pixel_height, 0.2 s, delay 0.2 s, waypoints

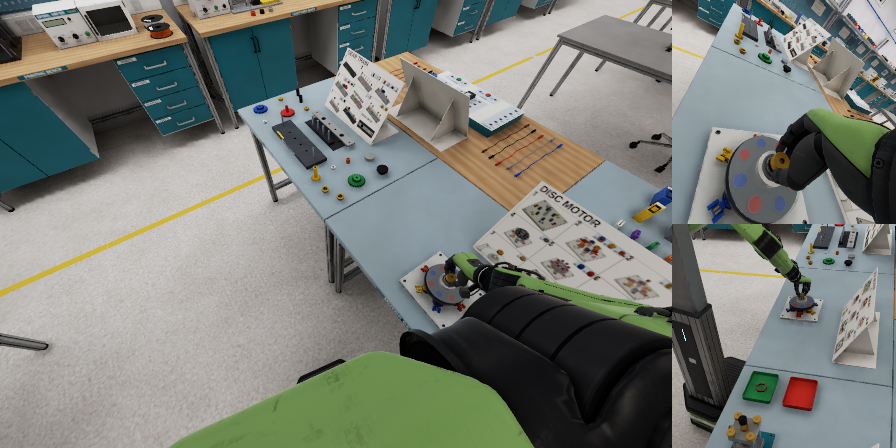R 354 734 302, 0 100 -1, -6 1 100, 20, tips 15 28 124, 24 63 125, 6 62 125, -10 40 59. Base. Head -22 56. Camera 840, 0 83 56, 100 0 0

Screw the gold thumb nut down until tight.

R451276106499536499486t503520493i498492498m499491496r500501498 B500500500 E499500
